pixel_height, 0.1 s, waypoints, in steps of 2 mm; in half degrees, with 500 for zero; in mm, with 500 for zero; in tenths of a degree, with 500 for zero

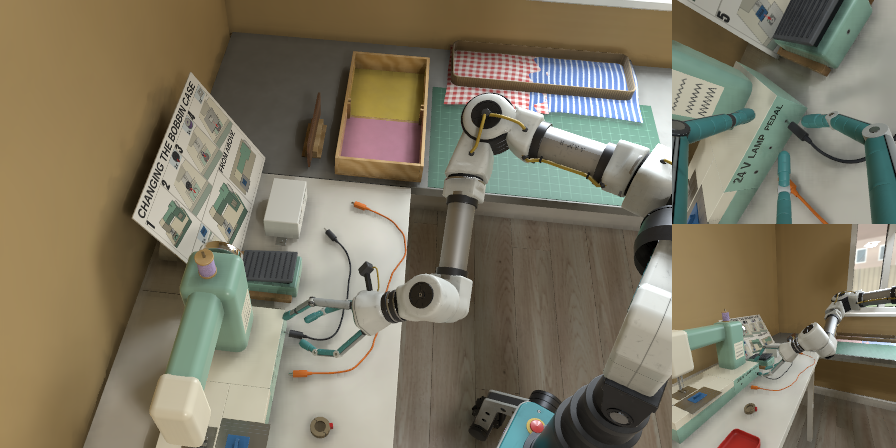R -58 1162 630, -80 58 11, 58 81 -9, 56, tips 0 -45 201, 26 15 199, -25 15 199. Base. Camera 1982, 1 79 61, 100 -1 0

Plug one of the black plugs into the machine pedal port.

R305326413500500500490t500515499i500500500m499500500 B500500500
